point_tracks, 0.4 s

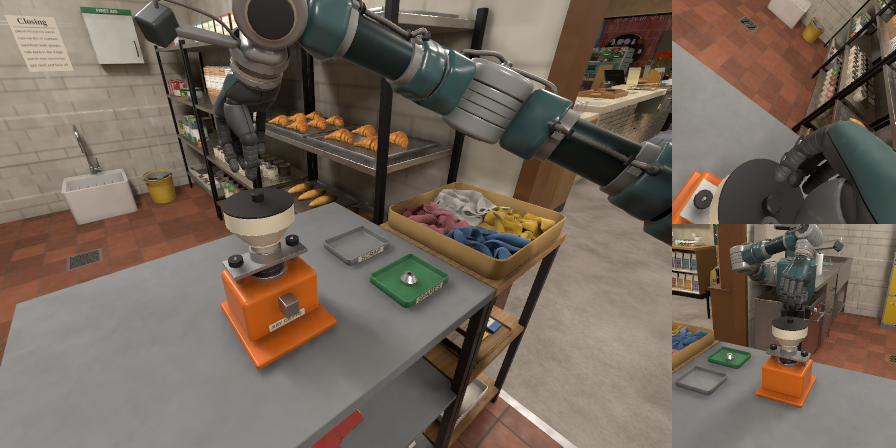R -137 -85 451, 1 88 48, -60 -38 70, 34, tips 15 24 124, 21 72 125, 4 75 125, -12 75 122, -28 77 109. Base. Camera 467, -1 -88 -48
0: (228.5, 76.8, 0.393)
1: (250.5, 170.6, 0.432)
2: (236.4, 161.7, 0.470)
3: (0.015, 0.024, 0.124)
4: (0.021, 0.072, 0.125)
5: (0.004, 0.075, 0.125)
6: (-0.012, 0.075, 0.122)
7: (-0.028, 0.077, 0.109)
base: (0.000, 0.000, 0.000)

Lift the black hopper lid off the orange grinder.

0: (227.7, 76.4, 0.392)
1: (250.7, 171.0, 0.429)
2: (235.1, 161.1, 0.471)
3: (0.015, 0.019, 0.124)
4: (0.021, 0.074, 0.126)
5: (0.004, 0.074, 0.125)
7: (-0.027, 0.077, 0.109)
